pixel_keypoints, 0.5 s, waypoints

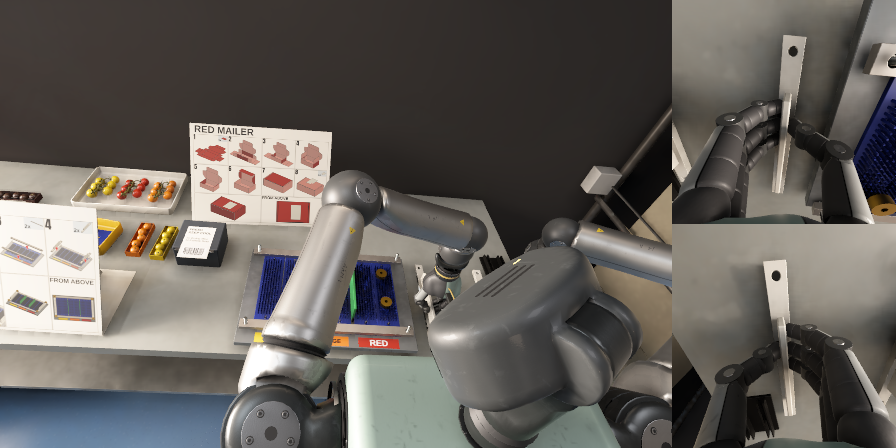R 428 240 985, -16 72 68, -99 -13 -9, 2, tips 0 -11 144, 23 9 146, 0 9 146, -23 9 146. L 253 223 976, -6 73 68, -100 -4 -5, 2, tips 0 11 144, 23 -8 146, 0 -9 146, -23 -9 147. Base. Camera 806, 11 -72 -68

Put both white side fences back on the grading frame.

R687577468667620470662619471t500531479i500483492m500483492r500482492 L613554446598601451603601451t500470481i500517492m500518492r500518491 B500500500
